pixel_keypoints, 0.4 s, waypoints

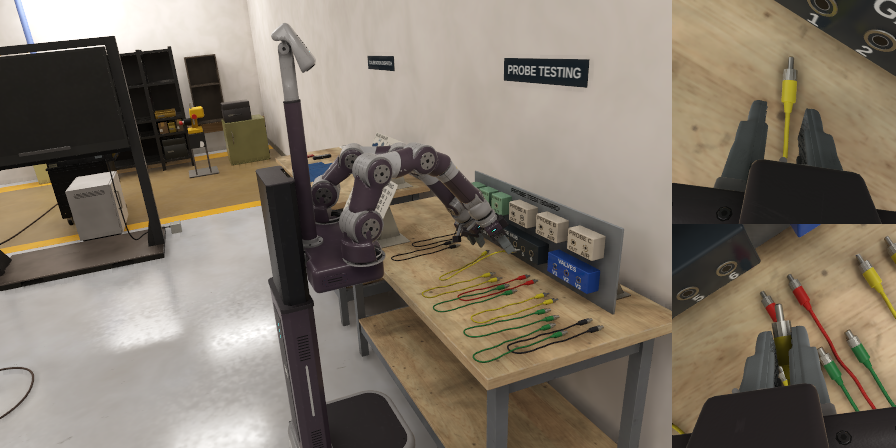R 589 82 1688, 63 74 23, -8 36 -93, 13. L 547 69 1913, 51 62 60, 62 23 -75, 27. Base. Camera 867, -10 -93 -35

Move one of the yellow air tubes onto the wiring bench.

R651496500669532496671536504 L637511514651540517640537515
